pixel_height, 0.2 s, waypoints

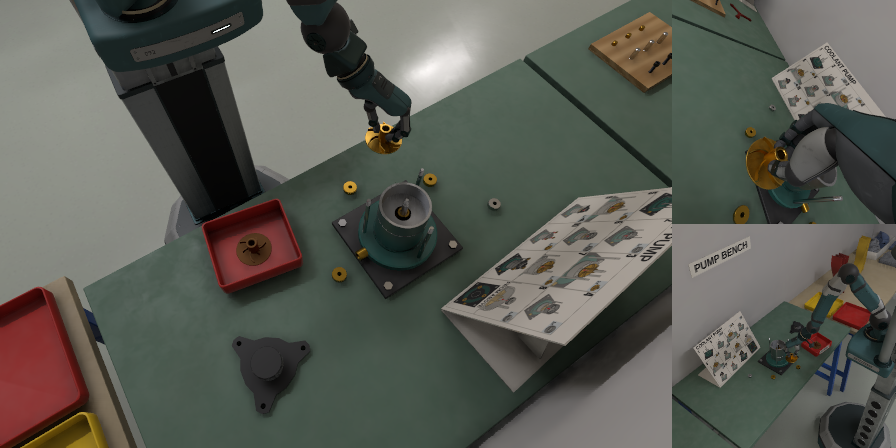R 98 661 537, 0 100 0, 92 0 -38, 14, tips 15 32 123, 20 62 125, 4 59 124. Base. Camera 837, 0 89 45, 100 0 0

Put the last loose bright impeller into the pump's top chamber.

R388126203500503500486t502517494i499487496m500496498
